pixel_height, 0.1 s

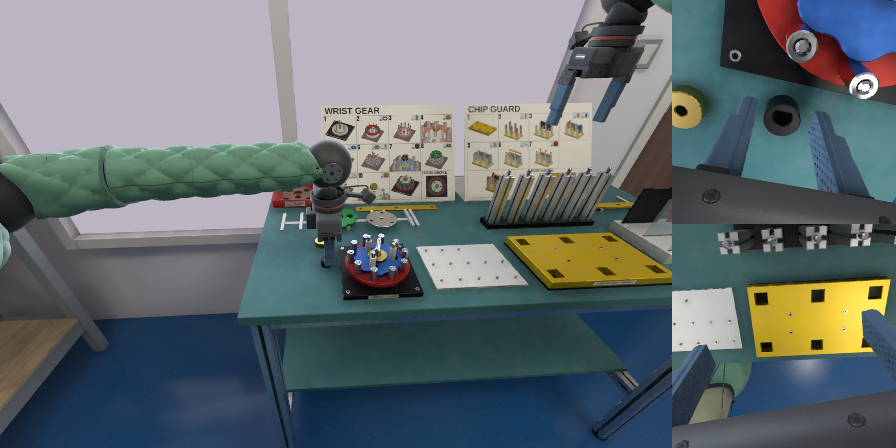R 494 126 595, 0 100 0, 97 0 23, 110. L -16 393 486, 0 100 0, 6 0 -100, 40. Base. Camera 425, 0 54 84, 100 0 0

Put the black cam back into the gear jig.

R577116299 L328254027 B500500500
